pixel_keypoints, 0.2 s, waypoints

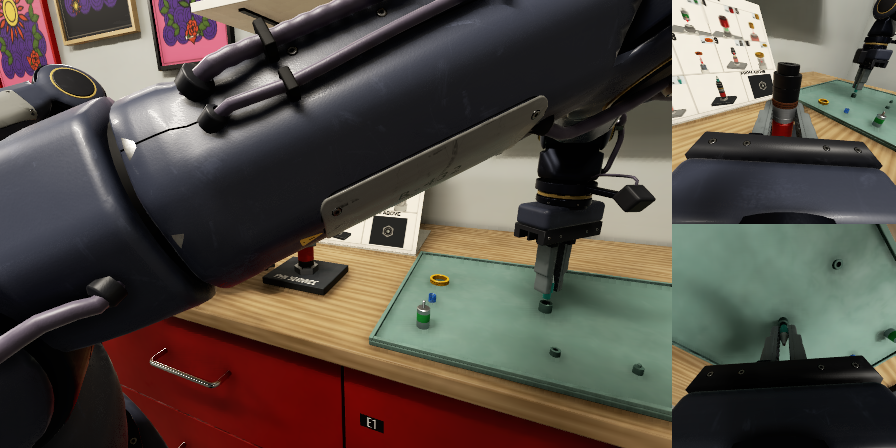R 312 86 500, 2 96 28, -93 12 -34, 12. L -56 26 640, 92 -13 36, 39 25 -89, 29. Base. Camera 288, -3 -96 -29

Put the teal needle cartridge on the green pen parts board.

R722470503715586500704591507 L404534500470521520467517481 B500500500
